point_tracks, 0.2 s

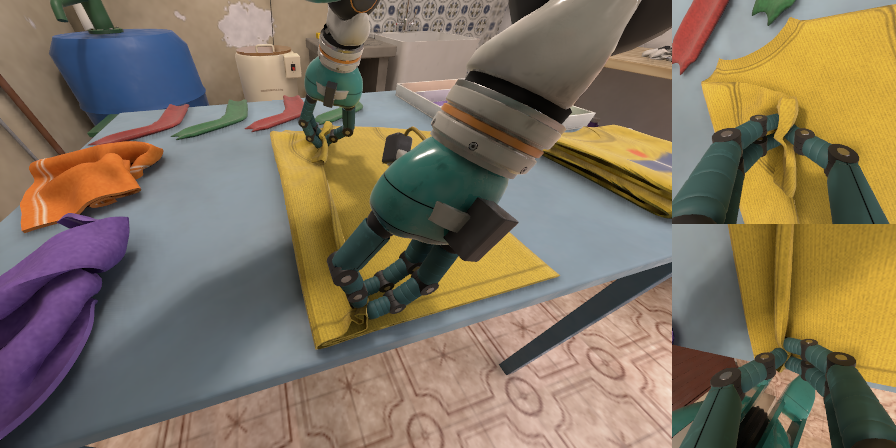R 26 67 225, -37 75 55, 89 11 44, 0, tips 0 -5 143, 12 7 146, -12 7 145. L -24 -168 469, -19 44 88, 96 25 8, 0, tips 0 7 143, 12 -7 146, -12 -7 146. Base. Head 14 43. Camera 227, 0 -73 -68
0: (442.6, 189.0, 0.158)
1: (354.1, 295.1, 0.220)
2: (372.0, 294.7, 0.229)
3: (0.000, -0.005, 0.143)
4: (0.012, 0.007, 0.146)
5: (-0.012, 0.007, 0.145)
10: (333.9, 77.8, 0.364)
11: (327.7, 138.7, 0.470)
12: (317.8, 135.8, 0.469)
13: (0.000, 0.007, 0.143)
14: (0.012, -0.007, 0.146)
15: (-0.012, -0.007, 0.146)
base: (0.000, 0.000, 0.000)
head: (0.250, 0.751)

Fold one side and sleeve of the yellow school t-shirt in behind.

0: (434.9, 184.7, 0.153)
1: (351.3, 295.3, 0.218)
2: (384.8, 292.0, 0.232)
3: (0.000, -0.017, 0.145)
4: (0.012, 0.016, 0.147)
5: (-0.012, 0.016, 0.146)
10: (330.8, 78.0, 0.361)
11: (334.1, 139.1, 0.470)
12: (316.1, 135.4, 0.469)
13: (0.000, 0.017, 0.145)
14: (0.012, -0.016, 0.147)
15: (-0.012, -0.016, 0.147)
head: (0.252, 0.750)
